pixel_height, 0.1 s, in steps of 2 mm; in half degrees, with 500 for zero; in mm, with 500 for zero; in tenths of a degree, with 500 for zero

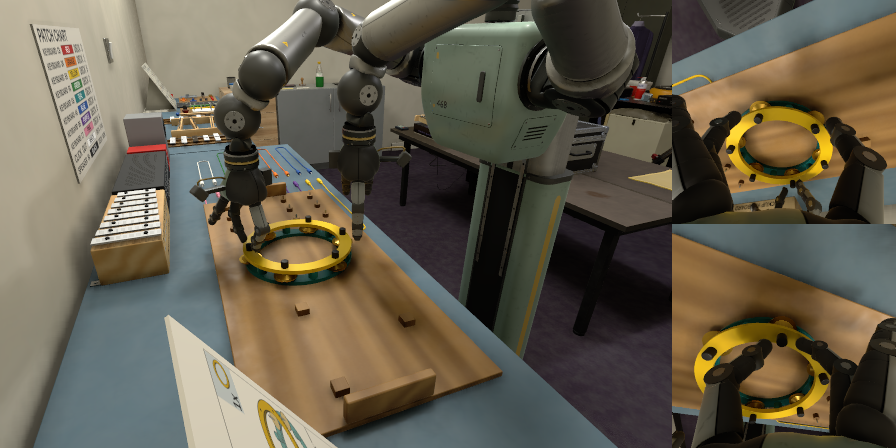R -169 353 671, -2 100 2, -69 -3 72, 27, tips 0 -23 145, 23 101 131, 0 21 146, -23 102 129. L 41 317 696, 0 100 3, -4 3 -100, 100, tips 0 60 145, 23 -103 129, 0 -58 147, -23 -102 129. Base. Camera 1239, 0 43 90, 100 0 0

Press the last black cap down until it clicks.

R248236445499500499501t500500500i500502498m500500500r500500500 L356215461500500500501t500500500i500500501m500500500r500500500 B500500500
